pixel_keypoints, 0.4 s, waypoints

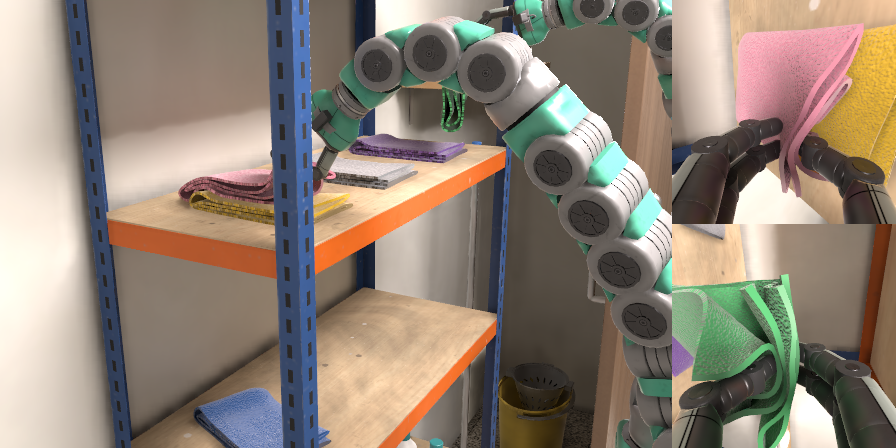R 291 -381 1467, -81 17 56, -28 -95 -11, 4, tips 0 -13 143, 12 8 148, -12 9 148. L -75 -90 1102, -62 55 56, 59 80 -14, 3, tips 0 12 145, 12 -9 146, -12 -5 147. Camera 1671, -1 -96 -28

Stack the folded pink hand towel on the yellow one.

R695195500641230500638217500t500529483i500473484m500471484 L501343497461430495454418495t500469481i500525487m500526485
